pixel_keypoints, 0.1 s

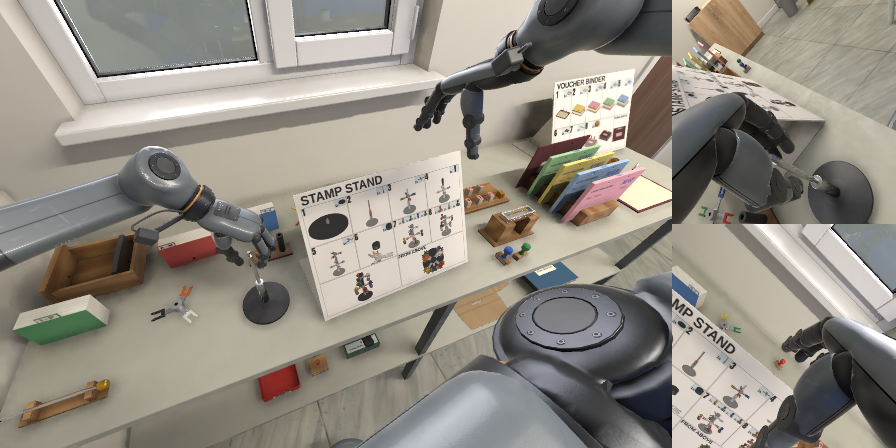R 195 -155 495, 0 70 72, -49 -62 61, 96, tips 17 -13 122, 29 106 124, 6 107 125, -18 107 121. L -171 71 555, 0 70 71, -100 4 -4, 26, tips 17 -26 124, 25 -68 125, 6 -68 125, -13 -40 67. Base. Camera 623, 0 -70 -72

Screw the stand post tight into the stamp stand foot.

R632255499634390500586348500 L399487498401559487427546512t500500500i500500500m500500500r500500500 B500500500
